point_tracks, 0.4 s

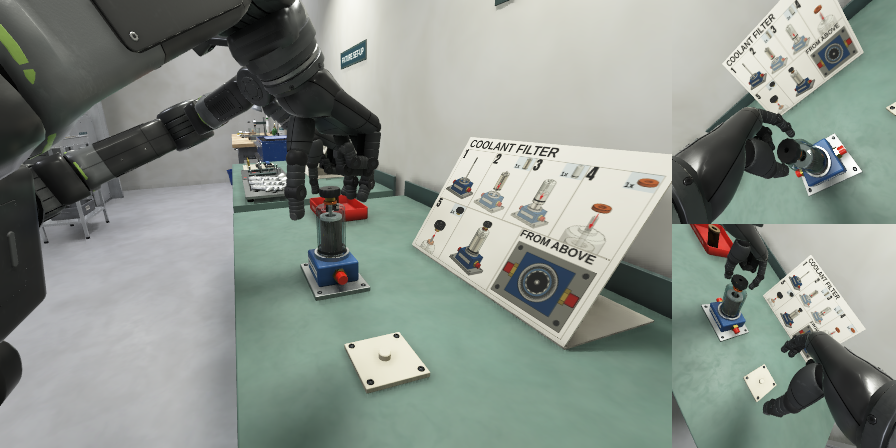R -7 -31 388, 3 95 32, 68 -26 69, 83, tips 15 -3 125, 24 96 126, 6 96 125, -10 40 66, -21 39 60. L -12 -70 641, 3 95 32, -96 12 -27, 20, tips -2 -23 125, 32 -71 126, 6 -44 70, -10 -41 63, -22 -41 57. Camera 1183, -3 -95 -32
0: (325.1, 85.5, 0.349)
1: (295.1, 206.6, 0.352)
2: (357.3, 188.6, 0.423)
3: (0.015, -0.003, 0.125)
4: (0.024, 0.096, 0.126)
5: (0.006, 0.096, 0.125)
6: (-0.010, 0.040, 0.066)
7: (-0.021, 0.039, 0.060)
10: (326.7, 121.6, 0.603)
11: (319.0, 187.6, 0.636)
12: (338.7, 185.7, 0.647)
13: (-0.002, -0.023, 0.125)
14: (0.032, -0.071, 0.126)
15: (0.006, -0.044, 0.070)
16: (-0.010, -0.041, 0.063)
17: (-0.022, -0.041, 0.057)

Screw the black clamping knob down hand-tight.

0: (324.8, 85.4, 0.349)
1: (294.8, 206.5, 0.352)
2: (357.2, 188.5, 0.423)
3: (0.016, -0.002, 0.125)
6: (-0.010, 0.040, 0.065)
7: (-0.021, 0.039, 0.059)
10: (326.6, 121.5, 0.603)
11: (319.0, 187.6, 0.636)
12: (338.6, 185.8, 0.646)
13: (0.017, -0.026, 0.124)
14: (0.015, -0.067, 0.125)
